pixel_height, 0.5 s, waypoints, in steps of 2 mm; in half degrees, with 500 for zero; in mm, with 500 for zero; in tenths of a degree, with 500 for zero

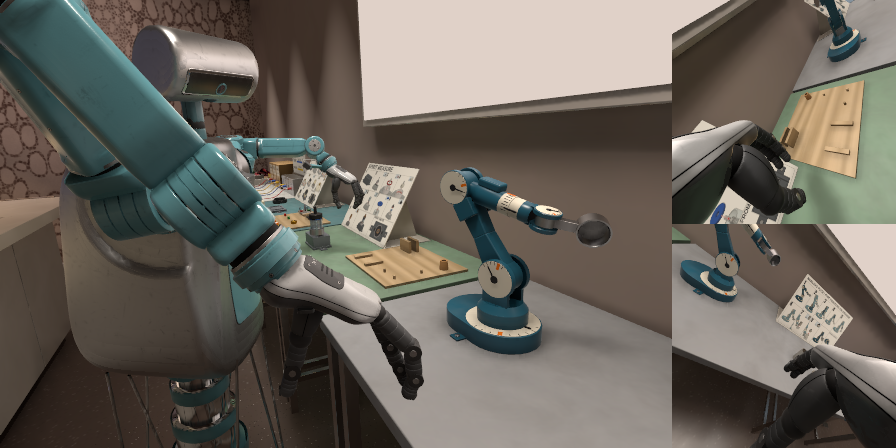R -7 241 341, 0 100 0, 100 0 -2, 96, tips 15 -12 123, 21 106 124, 4 106 125. L 20 246 1308, 0 100 0, -95 0 30, 41, tips 15 -19 124, 21 -75 126, 4 -75 126. Base. Camera 1264, -2 23 97, 100 7 0

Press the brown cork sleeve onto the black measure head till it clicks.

L383213500500462499501t500500500i500500500m500500500 B500500500
